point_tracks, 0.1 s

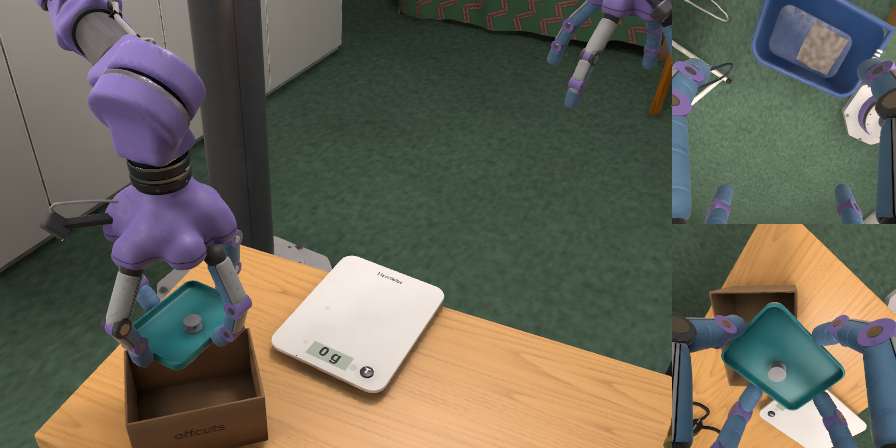R -172 104 761, 0 82 57, 52 -49 70, 114, tips 0 -67 178, 54 0 178, -1 67 178, -50 0 178. L 440 -232 1055, -1 80 60, -77 38 -52, 195, tips 0 110 179, 110 0 179, 0 -110 179, -110 0 179. Camera 679, 1 -80 -60
0: (169.8, 228.4, 0.692)
1: (142.1, 350.8, 0.714)
2: (222.1, 281.8, 0.808)
3: (0.000, -0.067, 0.178)
4: (0.054, 0.000, 0.178)
5: (-0.001, 0.067, 0.178)
6: (-0.050, 0.000, 0.178)
10: (634.2, 0.7, 0.983)
11: (573.4, 95.6, 0.999)
12: (648.3, 59.0, 1.111)
13: (0.000, 0.110, 0.179)
14: (0.110, 0.000, 0.179)
15: (0.000, -0.110, 0.179)
16: (-0.110, 0.000, 0.179)

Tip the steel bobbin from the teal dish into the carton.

0: (164.4, 244.6, 0.674)
1: (139.1, 367.4, 0.694)
2: (215.8, 306.0, 0.779)
3: (0.000, -0.055, 0.177)
4: (0.041, 0.000, 0.175)
5: (-0.002, 0.049, 0.175)
6: (-0.035, 0.000, 0.174)
10: (634.4, 0.8, 0.983)
11: (573.6, 95.6, 0.999)
12: (648.4, 59.2, 1.111)
